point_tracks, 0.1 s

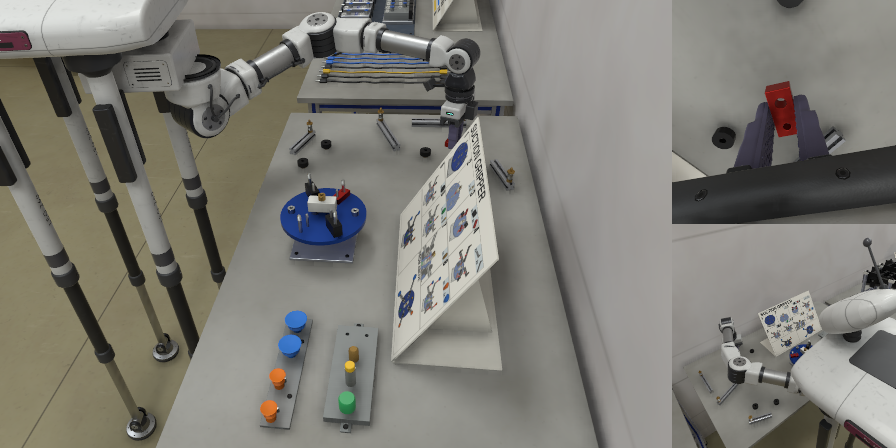R 300 -208 1390, 6 77 63, 50 -57 65, 20. Base. Camera 820, -5 -77 -63
0: (457.8, 97.2, 1.315)
1: (451.0, 144.5, 1.378)
2: (456.6, 137.1, 1.403)
base: (0.000, 0.000, 0.000)

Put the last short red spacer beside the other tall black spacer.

0: (441.3, 91.8, 1.291)
1: (436.7, 138.3, 1.360)
2: (438.9, 134.4, 1.374)
